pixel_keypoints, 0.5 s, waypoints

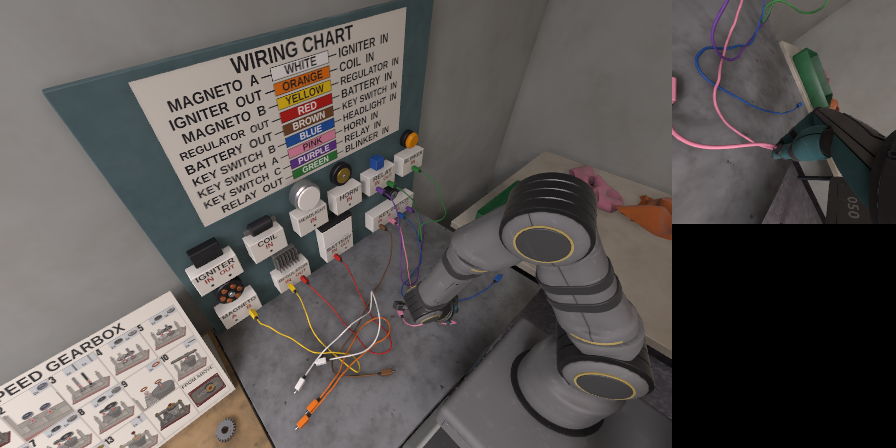R 287 244 778, 28 79 55, 65 -58 50, 0, tips 12 37 105, 14 44 106, 5 38 53. Base. Camera 800, -8 -72 -69

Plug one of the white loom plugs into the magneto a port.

R611608515613657513615649513t505532484i507469481m500500500
